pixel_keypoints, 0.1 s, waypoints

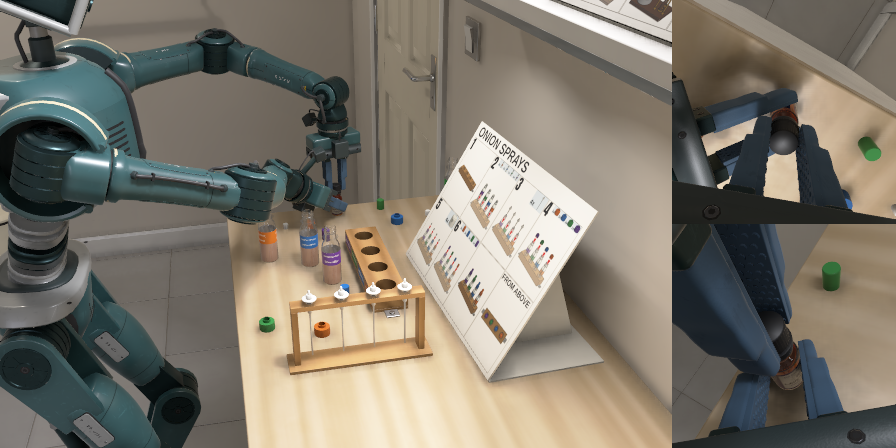R 1 -44 1695, 61 24 76, 70 28 -65, 23. L -1 -87 1677, 4 90 44, 91 -22 36, 21. Base. Camera 1575, -4 -90 -44

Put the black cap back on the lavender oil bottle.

R465447500497468496503471505 L496367502503442499494444504 B500500500
